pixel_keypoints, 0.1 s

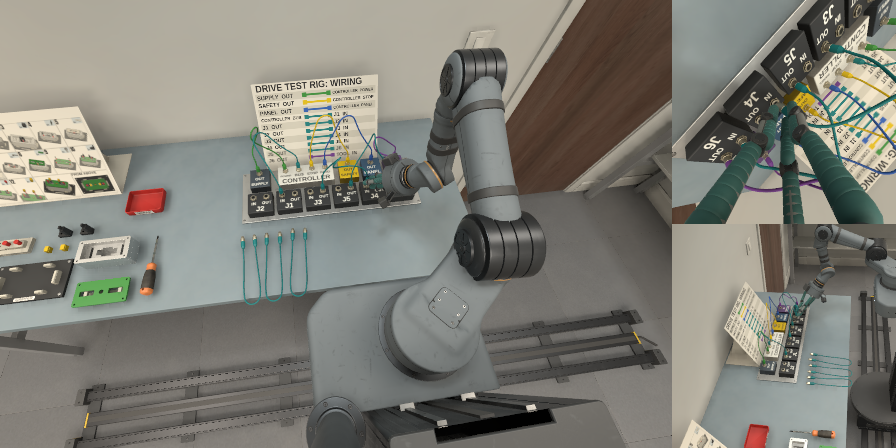R 115 -137 983, -41 -5 91, -91 11 -41, 17. Base. Head -8 62. Camera 906, 0 -47 -88

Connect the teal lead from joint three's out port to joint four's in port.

R555434520535433512531434518 B500500500 E499500
